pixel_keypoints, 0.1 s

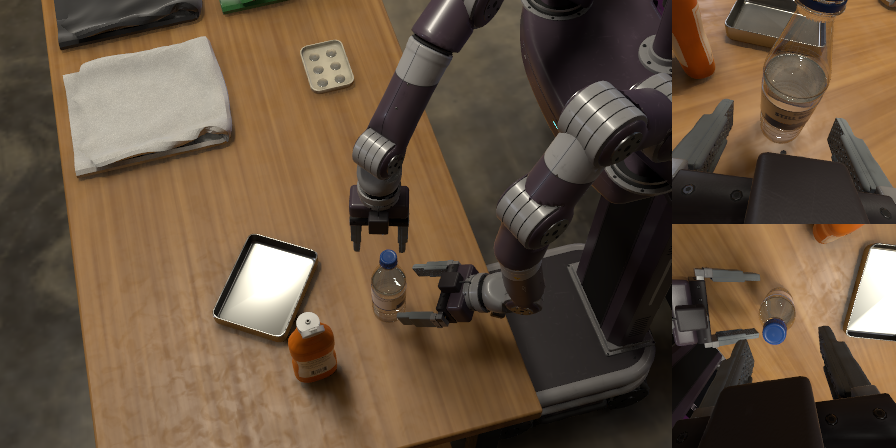R 74 30 1641, 4 62 79, -100 -2 7, 65. L 143 129 1770, -80 6 60, 31 -81 50, 94. Camera 1668, -5 -53 -85

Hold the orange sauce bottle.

R539455499565526497512523499 L640601495590564495574644495
